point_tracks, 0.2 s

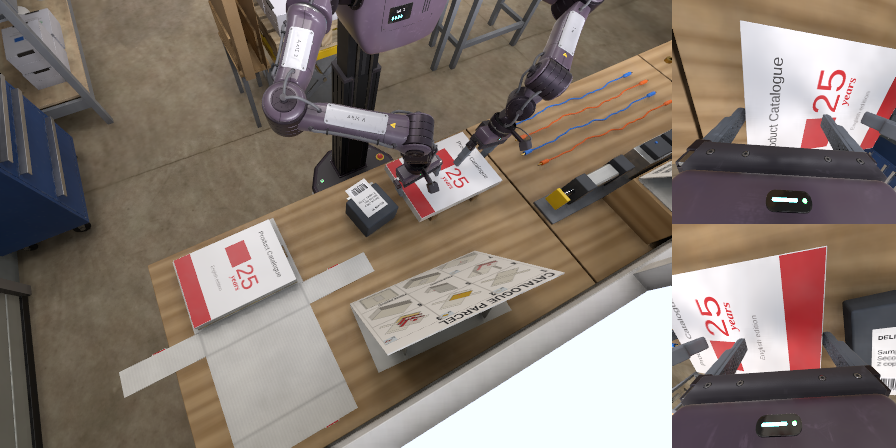R 247 -126 938, 25 27 93, -86 50 9, 110. L 424 -208 974, -26 49 83, -85 28 -44, 110. Base. Camera 908, 1 -41 -91
0: (416.5, 163.4, 0.826)
1: (436.1, 170.2, 0.932)
2: (397.9, 192.0, 0.943)
10: (496.4, 128.4, 0.875)
11: (455.8, 161.0, 0.946)
12: (483.3, 153.1, 1.003)
base: (0.000, 0.000, 0.000)

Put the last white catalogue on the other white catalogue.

0: (420.6, 159.1, 0.816)
1: (442.1, 164.8, 0.917)
2: (403.5, 188.2, 0.936)
10: (496.1, 126.0, 0.861)
11: (454.2, 158.9, 0.925)
12: (481.0, 152.8, 0.988)
